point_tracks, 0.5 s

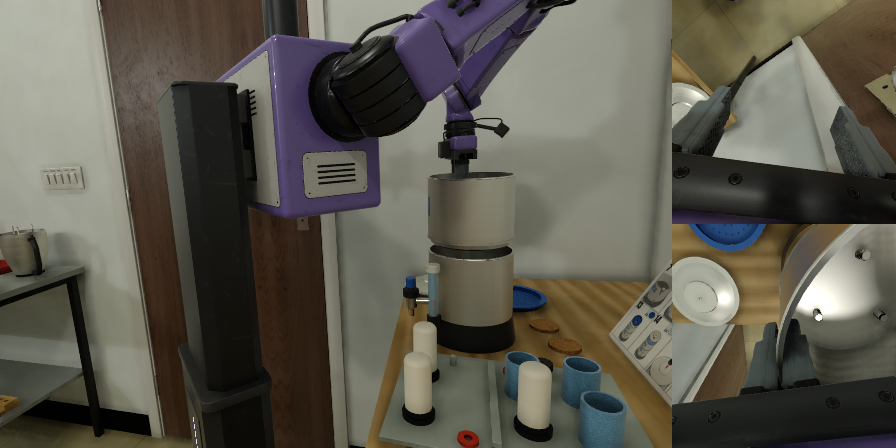R 282 -74 875, 5 98 18, -5 19 -98, 7. L -38 -119 1180, 5 98 17, -51 -12 85, 94. Base. Camera 398, -6 -98 -17
0: (459.1, 136.7, 0.853)
1: (457.2, 189.9, 0.888)
2: (460.4, 191.1, 0.862)
10: (320.4, 144.7, 1.159)
11: (314.1, 183.8, 1.228)
12: (332.0, 185.2, 1.131)
base: (0.000, 0.000, 0.000)

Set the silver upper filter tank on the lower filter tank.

0: (459.0, 142.1, 0.856)
1: (458.0, 195.2, 0.885)
2: (460.4, 196.0, 0.865)
10: (320.2, 144.7, 1.159)
11: (314.0, 183.8, 1.228)
12: (331.9, 185.1, 1.131)
